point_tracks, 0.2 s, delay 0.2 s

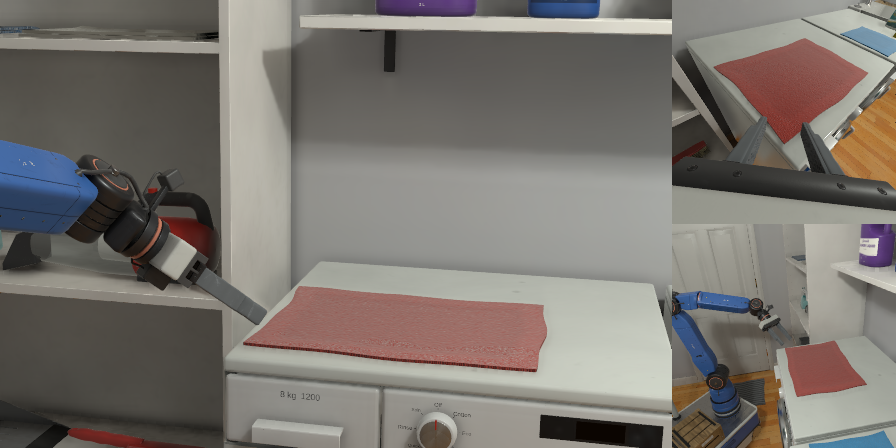R -127 115 1429, 68 54 50, 48 19 -85, 60. Camera 1319, 1 -98 -21
0: (179.2, 261.1, 1.369)
1: (232.6, 298.5, 1.463)
2: (255.9, 313.4, 1.395)

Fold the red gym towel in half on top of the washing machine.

0: (185.0, 287.4, 1.374)
1: (240.3, 324.8, 1.461)
2: (258.5, 337.2, 1.408)
